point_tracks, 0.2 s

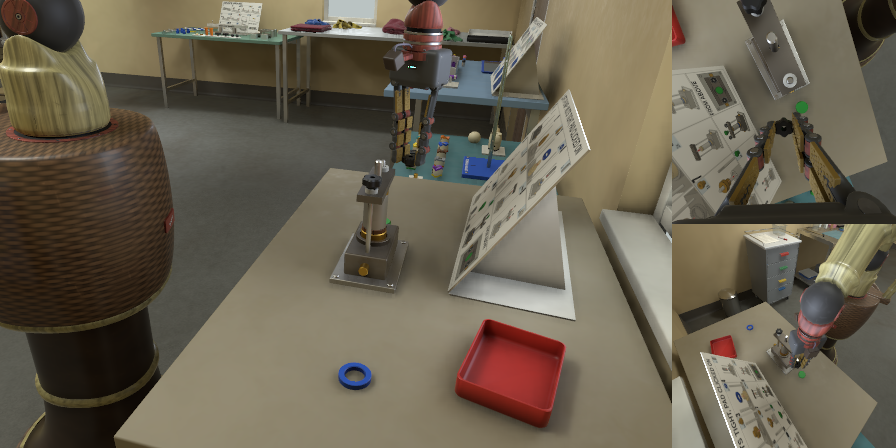R 135 -130 913, -4 90 44, -78 -30 54, 27. Base. Camera 1263, 3 -90 -44
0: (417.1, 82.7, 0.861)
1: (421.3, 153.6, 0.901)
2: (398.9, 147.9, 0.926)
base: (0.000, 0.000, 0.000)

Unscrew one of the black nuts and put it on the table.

0: (421.1, 98.6, 0.887)
1: (419.8, 167.0, 0.925)
2: (408.9, 160.5, 0.955)
